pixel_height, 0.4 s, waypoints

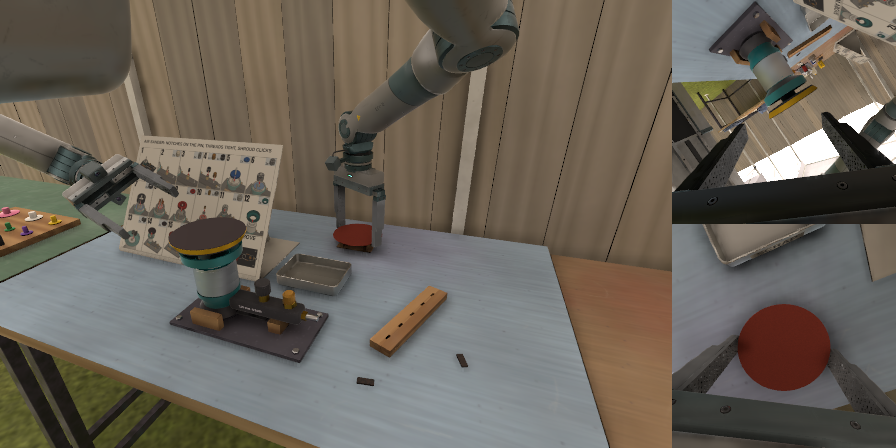R 46 392 801, 0 100 0, -62 0 78, 123. L -353 242 602, 82 19 -53, 56 -42 72, 103. Base. Camera 431, -1 42 91, 100 2 0

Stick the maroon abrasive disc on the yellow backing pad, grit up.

R341208147500500500497 L146209190500500500500
